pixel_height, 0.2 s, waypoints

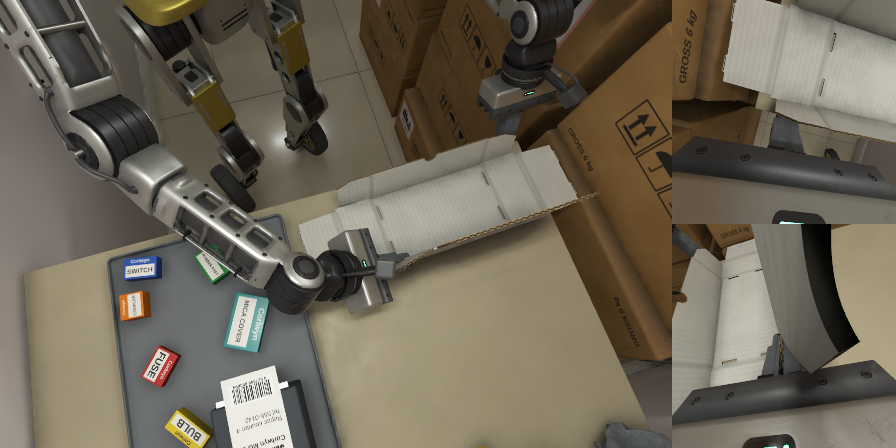R 110 606 109, 75 61 24, 30 0 -95, 3. L 302 610 334, 12 93 -35, -94 0 -33, 0. Base. Camera 642, 1 96 27, 100 -1 0

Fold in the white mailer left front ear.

R400261030500501501497 L512151032500500500500 B500500500
